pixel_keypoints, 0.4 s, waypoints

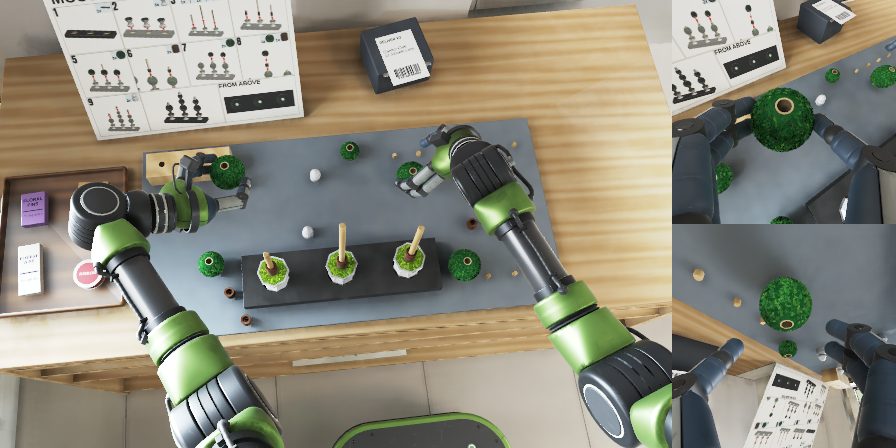R 147 -111 1089, -45 8 89, -43 85 -29, 78, tips 0 -48 146, 12 47 146, -12 47 146. L -183 -83 992, 38 -47 80, 88 45 -16, 50, tips 0 34 145, 12 -34 147, -12 -34 146. Camera 1082, -1 -33 -94

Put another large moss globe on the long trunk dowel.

R618399514589382514567451513t500500500i500500500m500500501 L366518417418467430386449425t500493498i500507499m500507499
